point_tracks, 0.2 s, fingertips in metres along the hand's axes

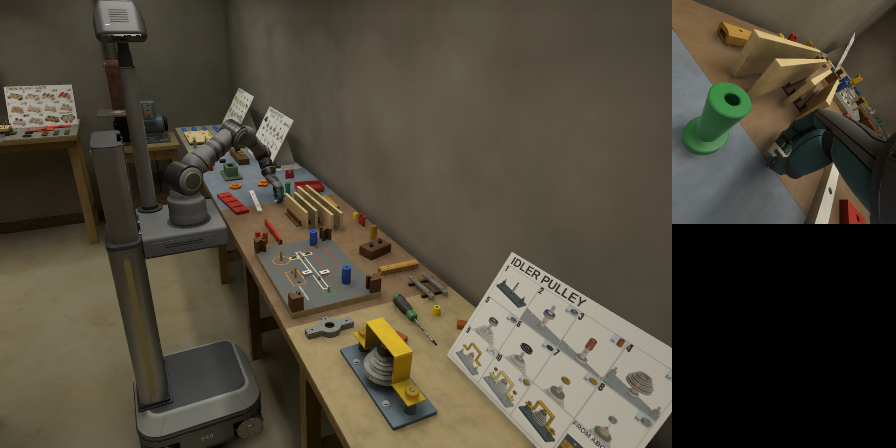R -258 -108 2002, -2 91 42, 59 35 -72, 14, tips 13 25 105, 18 53 105, 3 52 105. Base. Camera 765, 2 -91 -42
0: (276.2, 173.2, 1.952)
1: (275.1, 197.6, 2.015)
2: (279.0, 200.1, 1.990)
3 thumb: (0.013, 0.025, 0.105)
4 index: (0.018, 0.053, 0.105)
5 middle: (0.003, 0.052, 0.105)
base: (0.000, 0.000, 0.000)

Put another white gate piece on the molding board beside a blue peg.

0: (276.1, 172.3, 1.949)
1: (275.8, 197.4, 2.007)
2: (278.1, 198.8, 1.993)
3 thumb: (0.014, 0.032, 0.103)
4 index: (0.018, 0.049, 0.104)
5 middle: (0.003, 0.048, 0.104)
